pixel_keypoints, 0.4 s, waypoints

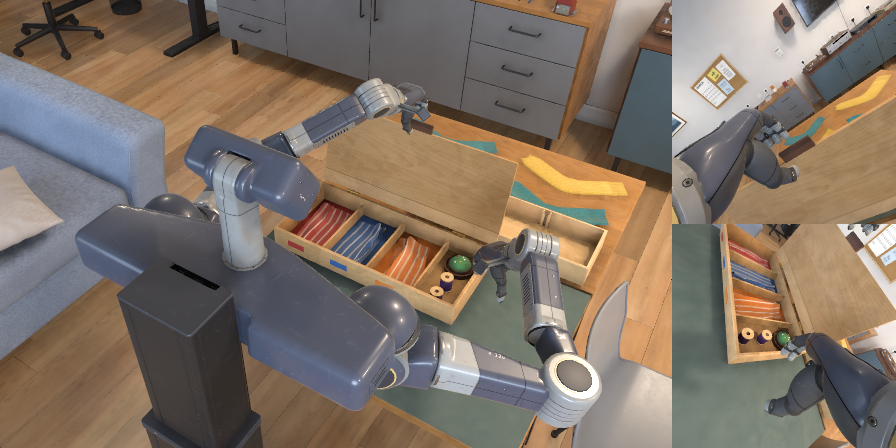R 343 130 1468, 6 73 68, -32 -63 71, 75, tips 15 2 125, 24 92 125, 6 92 125, -10 40 66, -21 39 59. L 193 -254 1608, 21 47 86, -50 81 -32, 45, tips 15 -17 124, 21 -76 126, 4 -77 125, -13 -77 122, -28 -79 109. Base. Camera 1207, 0 -75 -66

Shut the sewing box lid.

R670558454671646449651590461t500491500i500507500m500508500l499500499 L576299516576360515586336513t500493500i500507500m500506500r500508500l500508500 B500500500
